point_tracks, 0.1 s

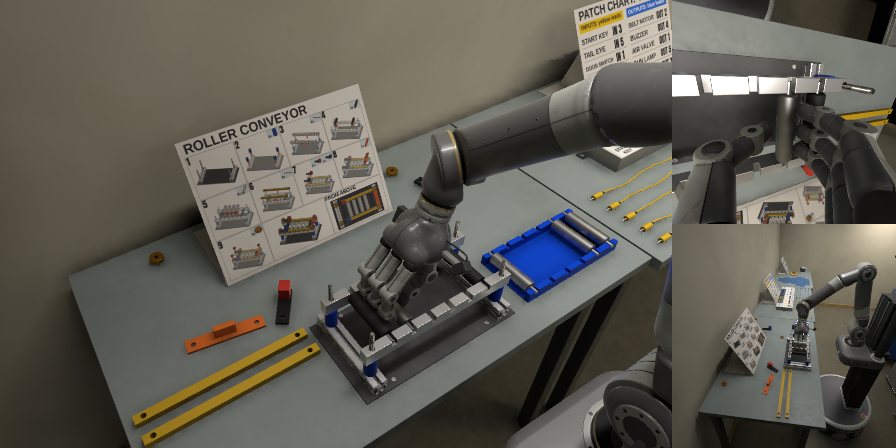R 99 129 941, -30 82 49, -78 8 -62, 28, tips 0 -27 176, 30 25 178, 0 25 179, -30 25 178. Base. Camera 1635, -1 -74 -67
0: (417.5, 241.8, 0.883)
1: (401.6, 294.9, 0.956)
2: (381.7, 299.4, 0.926)
3: (0.000, -0.027, 0.176)
4: (0.030, 0.025, 0.178)
5: (0.000, 0.025, 0.179)
6: (-0.030, 0.025, 0.178)
base: (0.000, 0.000, 0.000)

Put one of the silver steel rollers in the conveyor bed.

0: (420.4, 234.8, 0.876)
1: (404.3, 288.7, 0.950)
2: (384.0, 293.2, 0.920)
6: (-0.030, 0.024, 0.178)
